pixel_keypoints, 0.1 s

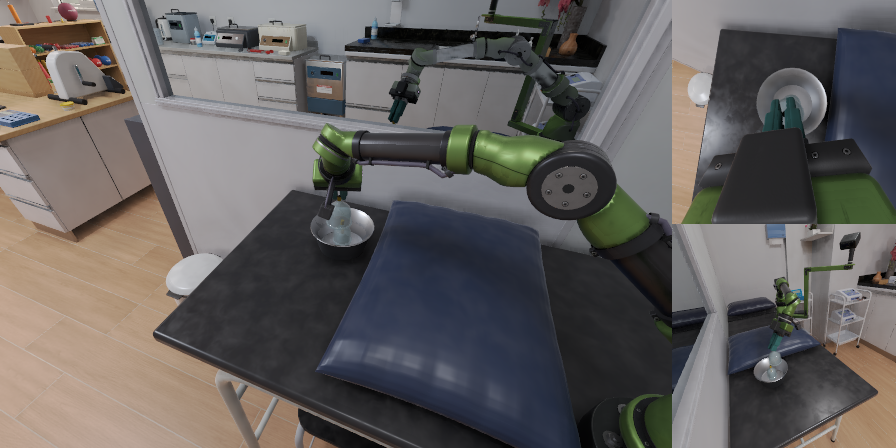R 8 -73 703, 4 25 97, 100 4 -5, 9. Camera 559, 0 -79 -61

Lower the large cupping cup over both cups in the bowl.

R504413530501445525510446526
